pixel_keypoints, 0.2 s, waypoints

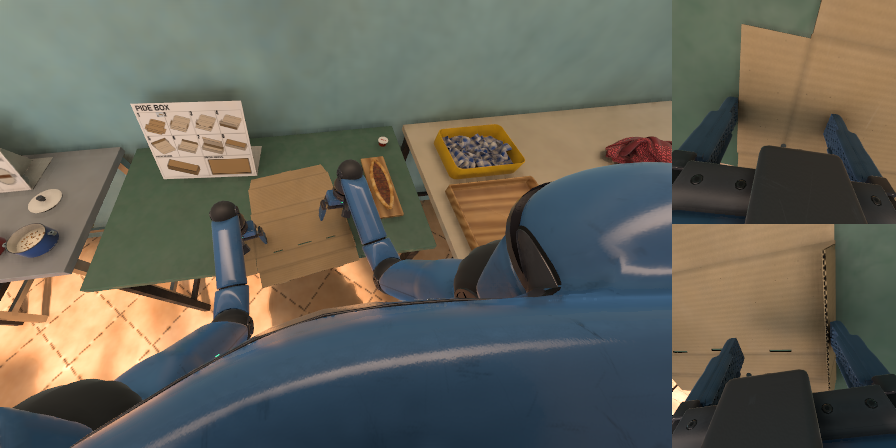R -6 -37 849, -21 52 83, 93 -15 33, 94. L -323 74 854, 1 47 88, 96 -26 12, 94. Base. Camera 799, 0 -48 -88

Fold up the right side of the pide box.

R501456505481490507509483503 L404506503432521504399534502 B500500500
